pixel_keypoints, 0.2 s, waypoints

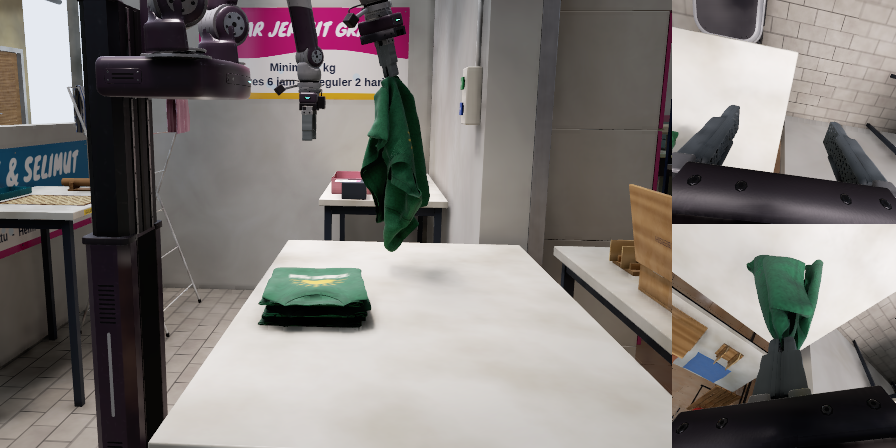R 127 -355 1468, 24 93 27, -76 1 65, 3. L -78 -259 1850, -1 98 18, 7 -18 98, 94. Base. Camera 400, 1 -98 -18

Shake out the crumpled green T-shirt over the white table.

R534180503553254507548257504 L473305500 B500500500
